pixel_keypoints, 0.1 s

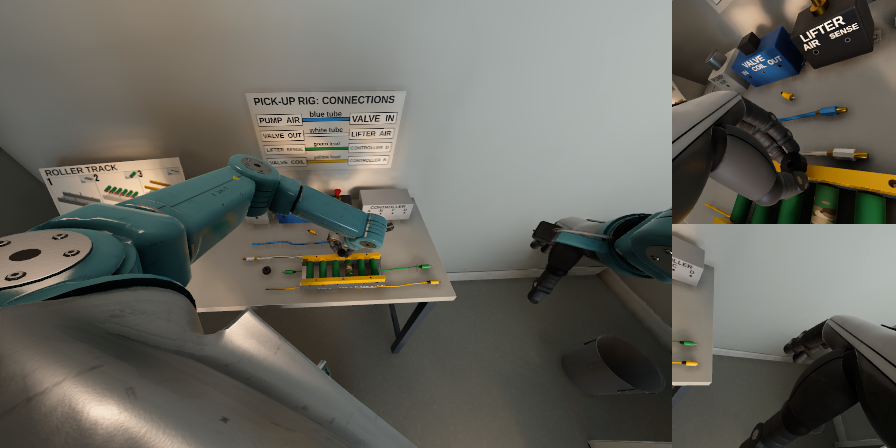R 336 73 371, 0 68 73, 57 -60 56, 96, tips 15 -12 123, 21 106 124, 4 106 125. L 18 88 726, 0 68 73, 71 52 -48, 20, tips 16 -29 124, 24 -63 125, 7 -64 125. Base. Head 35 47. Camera 668, 0 -68 -73

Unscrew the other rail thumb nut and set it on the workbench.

R762488500 L505501500507541505502535495t503482494i498509497m500507497 B500500500
